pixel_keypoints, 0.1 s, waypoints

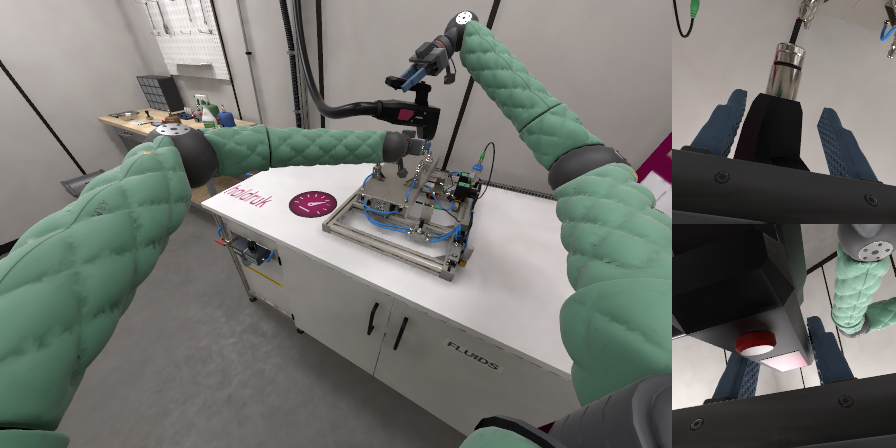R 197 -415 673, -76 63 17, 31 58 -75, 40. L 287 -280 784, 64 -30 71, -77 -32 55, 62. Camera 600, 0 -78 -63

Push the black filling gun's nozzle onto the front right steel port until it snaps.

R597245497560289492569292501 L571381538573377533596381535
